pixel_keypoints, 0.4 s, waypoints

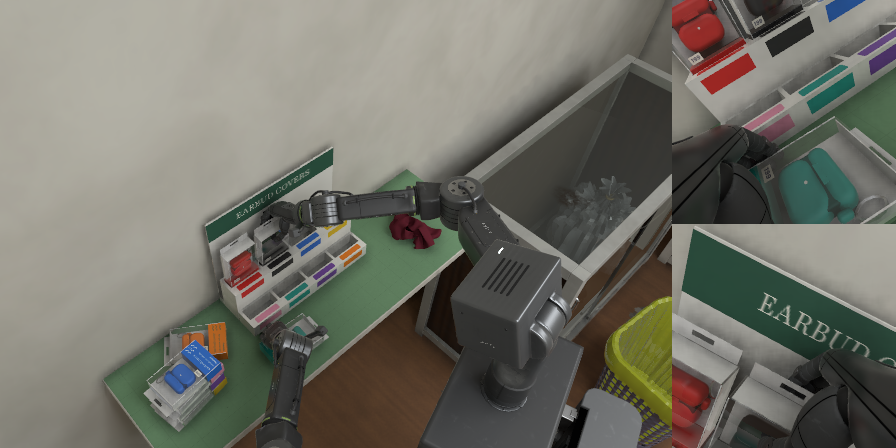R -158 20 1494, -38 64 66, -66 -69 29, 27, tips 12 18 104, 18 58 105, 4 58 105, -10 58 102, -23 75 92. L -117 291 1501, 16 51 84, 65 59 -48, 81, tips 13 19 98, 17 -89 104, 3 -85 106, -11 -84 102, -24 -90 84. Base. Camera 2207, 3 -65 -76

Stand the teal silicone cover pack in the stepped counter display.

R450461501441522500427499501t500499500i500501500m500501500r500501500l500501500 L440648500t500501499i500498500m500499500r500499500l500499499
